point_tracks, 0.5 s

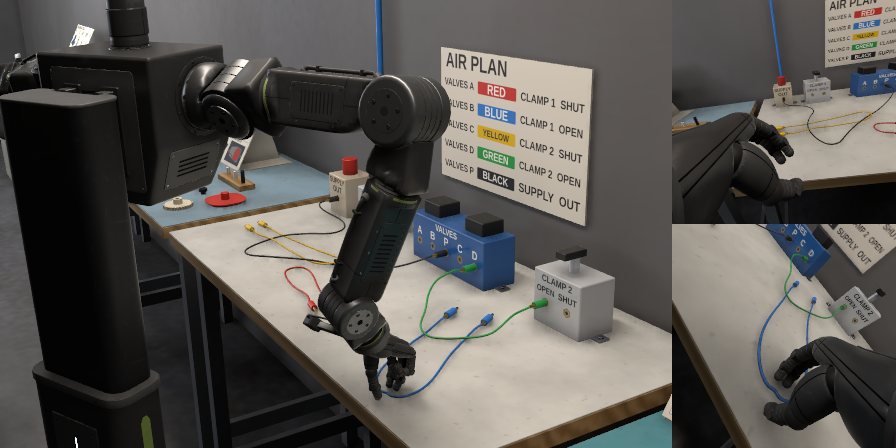R 78 257 1342, 5 95 32, 64 -27 72, 25, tips 13 20 104, 20 58 105, 5 58 105, -8 34 55, -18 33 50. L -447 -68 1955, 54 84 -4, -68 42 -60, 24, tips 13 -21 104, 20 -58 105, 6 -58 105, -8 -34 55, -18 -33 50. Base. Camera 688, -5 -95 -32
0: (382.3, 316.9, 1.304)
1: (375.9, 392.4, 1.326)
2: (393.2, 380.7, 1.359)
3: (0.013, 0.020, 0.104)
4: (0.020, 0.058, 0.105)
5: (0.005, 0.058, 0.105)
6: (-0.008, 0.034, 0.055)
7: (-0.018, 0.033, 0.050)
10: (112.0, 149.7, 1.959)
11: (132.0, 197.3, 1.942)
12: (147.8, 189.6, 1.968)
13: (0.013, -0.021, 0.104)
14: (0.020, -0.058, 0.105)
15: (0.006, -0.058, 0.105)
16: (-0.008, -0.034, 0.055)
17: (-0.018, -0.033, 0.050)
base: (0.000, 0.000, 0.000)

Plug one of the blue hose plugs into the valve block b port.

0: (377.8, 281.3, 1.297)
1: (385.0, 357.7, 1.318)
2: (404.8, 345.1, 1.343)
3: (0.013, 0.021, 0.104)
7: (-0.018, 0.033, 0.049)
10: (111.9, 149.7, 1.959)
11: (131.9, 197.4, 1.942)
12: (147.8, 189.7, 1.968)
17: (-0.018, -0.033, 0.049)
